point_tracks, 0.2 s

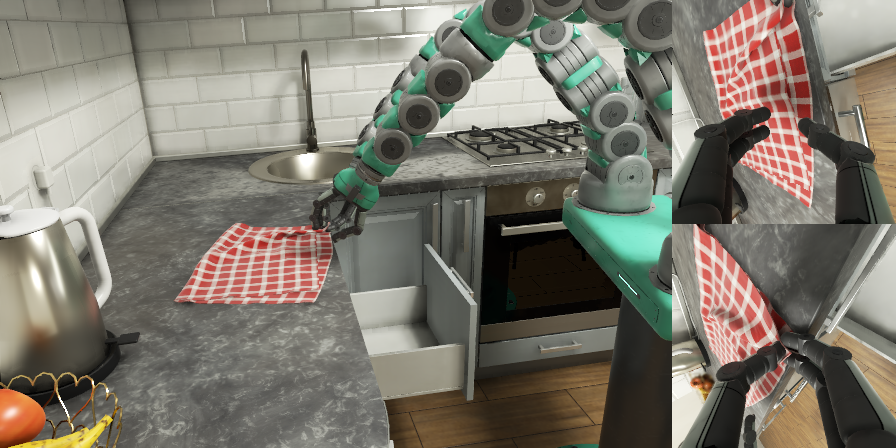R -22 1 1278, -53 85 -5, 67 45 59, 0, tips 0 -5 146, 12 5 146, -12 3 148. L -16 10 1113, -53 71 47, 80 60 -2, 30, tips 0 24 146, 12 -23 146, -12 -23 147. Camera 1324, -6 -93 -36
0: (351.7, 181.7, 1.284)
1: (323.0, 221.5, 1.272)
2: (328.5, 225.2, 1.284)
3: (0.000, -0.005, 0.146)
4: (0.012, 0.005, 0.146)
5: (-0.012, 0.003, 0.148)
10: (358.3, 185.6, 1.057)
11: (336.8, 234.8, 1.113)
12: (317.9, 220.5, 1.114)
13: (0.000, 0.024, 0.146)
14: (0.012, -0.023, 0.146)
15: (-0.012, -0.023, 0.147)

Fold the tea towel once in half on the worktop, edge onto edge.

0: (351.6, 182.2, 1.284)
1: (322.9, 222.1, 1.272)
2: (328.5, 225.8, 1.284)
3: (0.000, 0.007, 0.140)
4: (0.012, -0.002, 0.143)
5: (-0.012, -0.008, 0.142)
10: (350.6, 189.9, 1.013)
11: (328.8, 242.6, 1.063)
12: (308.2, 228.8, 1.060)
13: (0.000, 0.025, 0.146)
